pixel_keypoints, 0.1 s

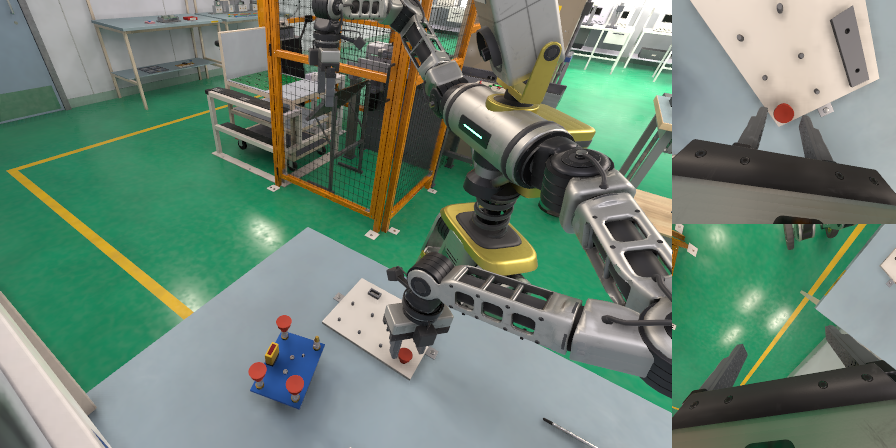R -30 -357 929, -6 79 61, 21 61 -77, 110. L 142 247 667, -5 79 61, 98 -9 19, 45. Base. Camera 647, 6 -79 -61

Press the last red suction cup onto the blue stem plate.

R490234500 L582628500585680500554688500 B500500500
